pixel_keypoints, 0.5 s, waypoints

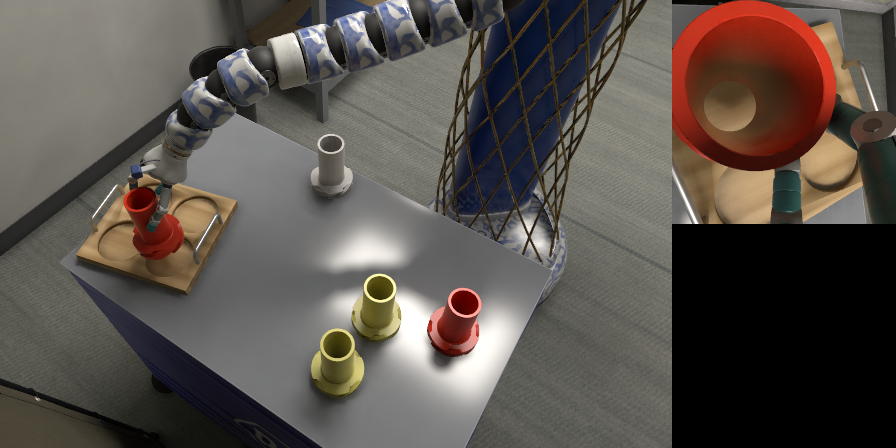R -405 -47 1159, -58 66 48, -42 -74 52, 46, tips 0 -66 149, 9 9 147, -11 9 147. Camera 1115, -1 -57 -82

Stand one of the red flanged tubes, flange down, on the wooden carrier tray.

R340420520318491523312465515t500514501i493490494m507490495
